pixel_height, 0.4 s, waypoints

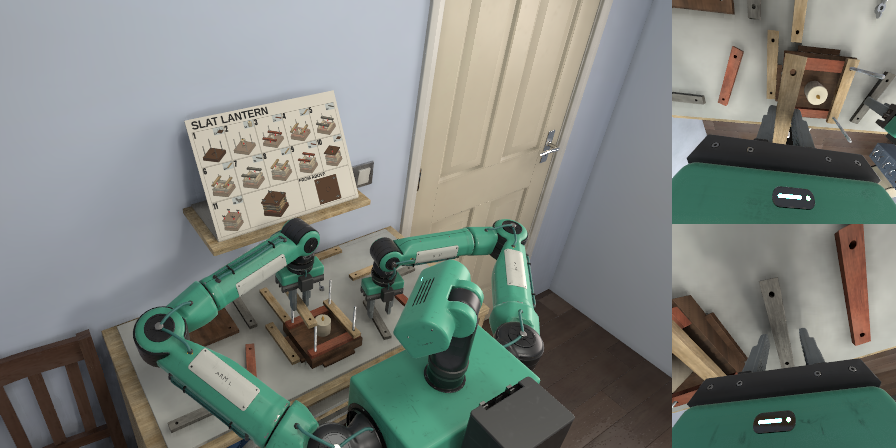R 168 1094 1114, 0 100 0, 94 0 34, 45. L -54 959 998, 0 100 -1, 88 1 47, 23. Base. Camera 1139, 2 58 82, 100 -4 0

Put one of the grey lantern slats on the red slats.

R378310046500500500499 L303301174501491499477 B500500500
